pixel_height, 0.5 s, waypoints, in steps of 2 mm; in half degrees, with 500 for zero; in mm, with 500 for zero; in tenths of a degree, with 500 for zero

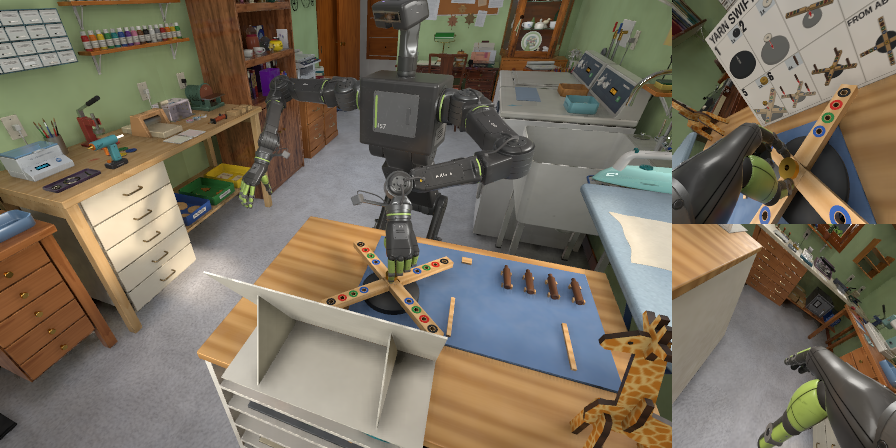R -316 641 1145, 0 100 0, -54 0 -84, 96, tips 15 -12 123, 21 106 124, 4 106 125, -13 107 122, -28 104 102. L 126 585 641, 0 100 0, 1 0 100, 14, tips 9 -27 124, 21 -67 125, 7 -44 69, -10 -42 62, -21 -40 55. Base. Camera 1503, -2 56 83, 100 3 0

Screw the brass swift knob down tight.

R259198431t500500500 L391272459500500500486t489493500i510506500m500499500r500500500l500500500 B500500500
